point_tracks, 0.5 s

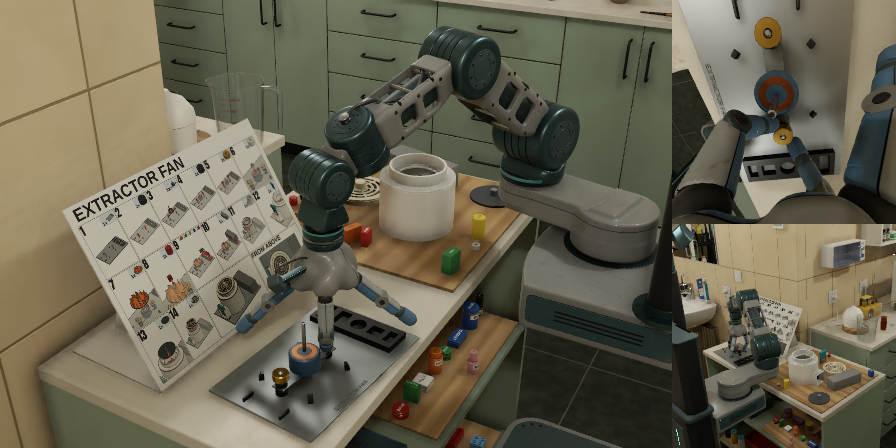R -16 166 1268, 2 88 48, -4 -48 88, 21, tips 0 -22 158, 126 0 136, 0 18 159, -129 0 133. Base. Camera 797, -1 -88 -47
0: (323.0, 264.5, 1.211)
1: (325.1, 339.3, 1.250)
2: (324.4, 323.4, 1.286)
3: (0.000, -0.022, 0.158)
4: (0.126, 0.000, 0.136)
5: (0.000, 0.018, 0.159)
6: (-0.129, 0.000, 0.133)
base: (0.000, 0.000, 0.000)

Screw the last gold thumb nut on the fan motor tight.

0: (323.7, 264.7, 1.211)
1: (337.5, 339.3, 1.250)
2: (313.3, 323.9, 1.286)
3: (0.000, -0.027, 0.157)
4: (0.125, 0.000, 0.137)
5: (0.000, 0.027, 0.158)
6: (-0.126, 0.000, 0.137)
